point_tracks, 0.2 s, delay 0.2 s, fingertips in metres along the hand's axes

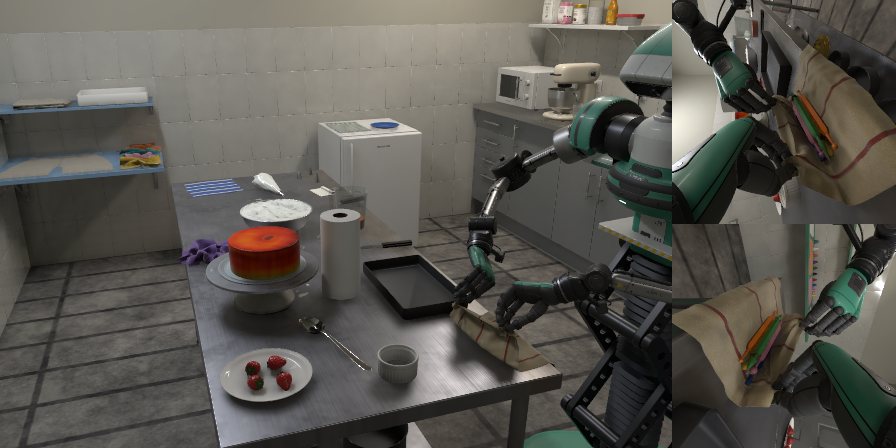R 318 191 1471, -65 76 -6, 42 29 -86, 0, tips 13 38 125, 21 49 125, 4 50 126, -13 47 122, -28 49 109. L 389 232 1329, -67 74 -2, 39 33 -86, 0, tips 15 -42 122, 21 -57 125, 4 -56 124, -12 -53 122, -27 -56 110. Base. Camera 1594, -1 -94 -34
0: (492.5, 262.7, 1.479)
1: (459.8, 297.7, 1.480)
2: (464.6, 300.9, 1.463)
3 thumb: (0.013, 0.038, 0.125)
4 index: (0.021, 0.049, 0.125)
5 middle: (0.004, 0.050, 0.126)
6 ring: (-0.013, 0.047, 0.122)
7 little: (-0.028, 0.049, 0.109)
10: (542.1, 286.0, 1.332)
11: (509.6, 327.5, 1.321)
12: (504.0, 323.3, 1.338)
13 thumb: (0.015, -0.042, 0.122)
14 index: (0.021, -0.057, 0.125)
15 middle: (0.004, -0.056, 0.124)
16 ring: (-0.012, -0.053, 0.122)
17 little: (-0.027, -0.056, 0.110)
base: (0.000, 0.000, 0.000)

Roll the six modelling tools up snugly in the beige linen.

0: (497.9, 269.0, 1.494)
1: (461.4, 298.3, 1.484)
2: (466.3, 301.5, 1.467)
3 thumb: (0.016, 0.051, 0.121)
4 index: (0.020, 0.041, 0.123)
5 middle: (0.005, 0.047, 0.124)
7 little: (-0.028, 0.050, 0.109)
10: (548.2, 293.3, 1.346)
11: (512.2, 328.8, 1.324)
12: (506.5, 324.6, 1.341)
13 thumb: (0.016, -0.046, 0.121)
14 index: (0.021, -0.054, 0.123)
15 middle: (0.004, -0.055, 0.124)
